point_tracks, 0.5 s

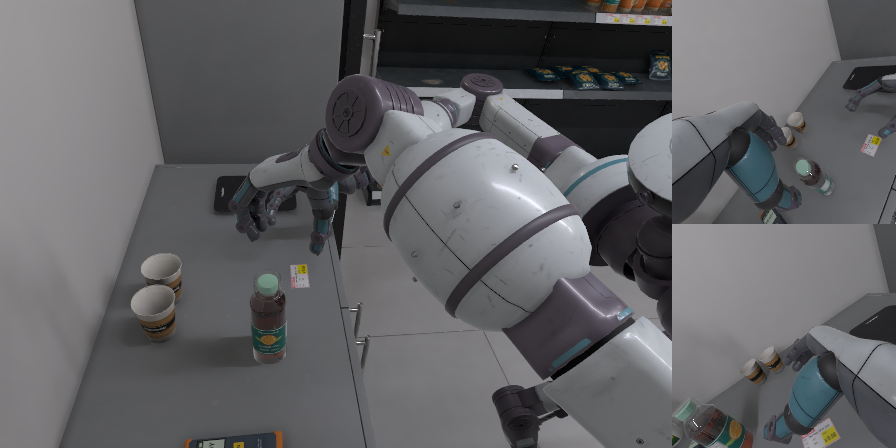R -84 -4 955, -38 83 -41, -92 -29 26, 95, tips 21 0 153, 30 116 155, 5 116 155. L -73 14 673, -7 79 61, 92 29 -25, 75, tips 21 -10 153, 30 -106 155, 6 -106 154. Camera 1618, 7 -78 -62
0: (317.6, 176.4, 1.004)
1: (319.9, 229.1, 0.940)
2: (271.0, 213.2, 0.970)
3: (0.021, 0.000, 0.153)
4: (0.030, 0.116, 0.155)
5: (0.005, 0.116, 0.155)
10: (286.4, 162.4, 0.600)
11: (314.9, 241.8, 0.661)
12: (257.7, 223.2, 0.685)
13: (0.021, -0.010, 0.153)
14: (0.030, -0.106, 0.155)
15: (0.006, -0.106, 0.154)

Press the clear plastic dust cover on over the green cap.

done
